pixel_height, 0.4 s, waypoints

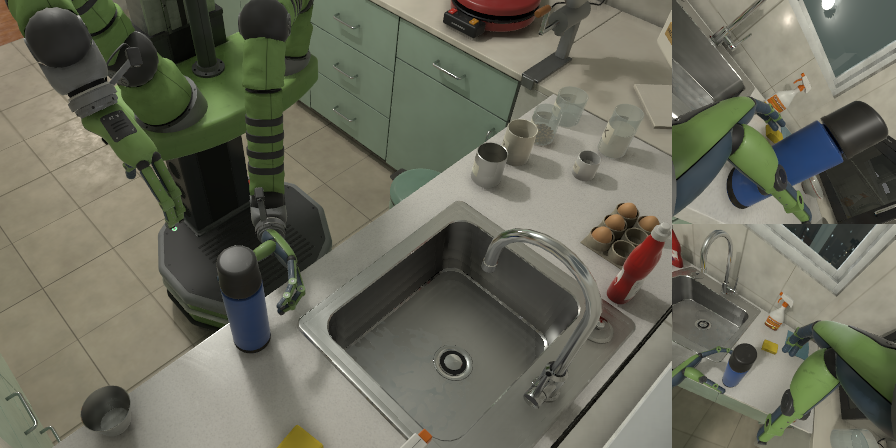R -281 642 612, 0 100 0, 67 0 -74, 115, tips 15 -24 142, 23 106 144, 6 106 144. L -157 923 624, -47 1 -88, -88 0 47, 118, tips 15 28 141, 23 -111 144, 6 -111 144. Camera 1046, 0 76 65, 100 -1 0

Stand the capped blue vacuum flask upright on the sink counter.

R151194403500500500501t500500500i500500500m500501500 L270253149500500500500t500500500i500500500m500500500
